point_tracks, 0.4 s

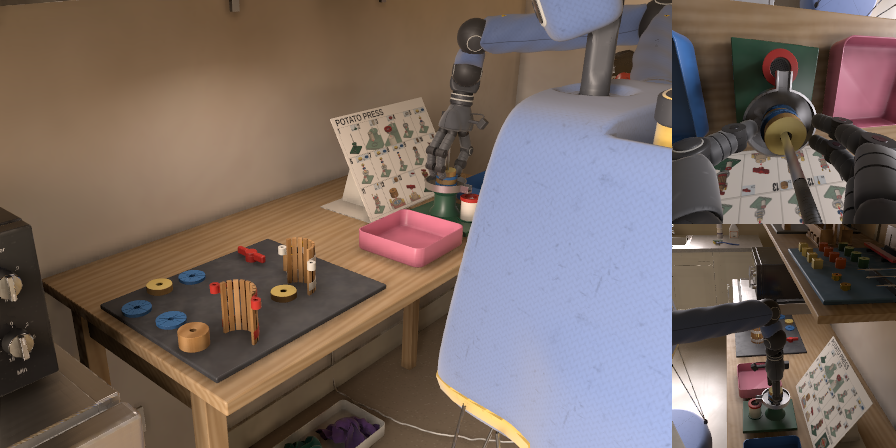R 302 -143 1725, -14 95 27, -70 10 -71, 68, tips 0 -46 174, 15 45 176, -15 45 176. Base. Camera 645, 0 -93 -37
0: (455.6, 125.5, 1.692)
1: (456.3, 169.0, 1.757)
2: (437.5, 170.5, 1.694)
3: (0.000, -0.046, 0.174)
4: (0.015, 0.045, 0.176)
5: (-0.015, 0.045, 0.176)
base: (0.000, 0.000, 0.000)

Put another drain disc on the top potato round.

0: (459.9, 123.3, 1.673)
1: (462.6, 166.5, 1.740)
2: (443.8, 169.9, 1.678)
3: (0.000, -0.046, 0.175)
